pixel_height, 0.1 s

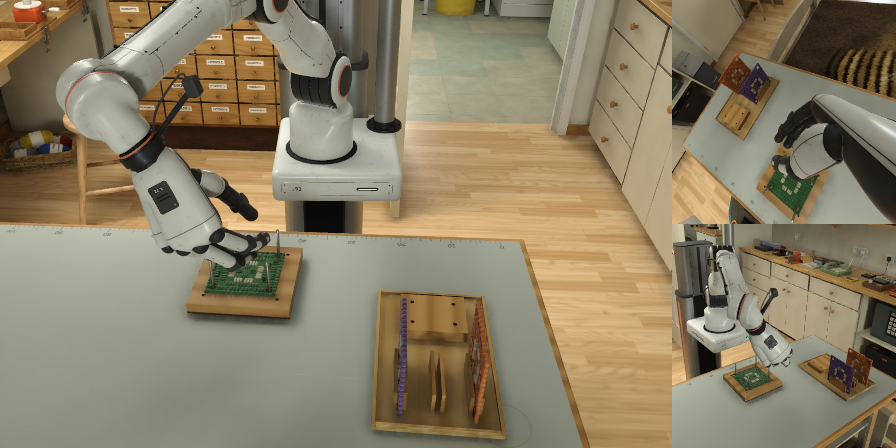R -128 570 833, 51 63 58, 23 56 -80, 23, tips 21 44 177, 34 89 178, 9 89 178, -14 57 94, -30 56 84. Base. Camera 772, 0 56 83, 100 -1 0

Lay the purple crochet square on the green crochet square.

R260229203490487500501t500500500i500500500m500500500r500500500l500500500 B500500500
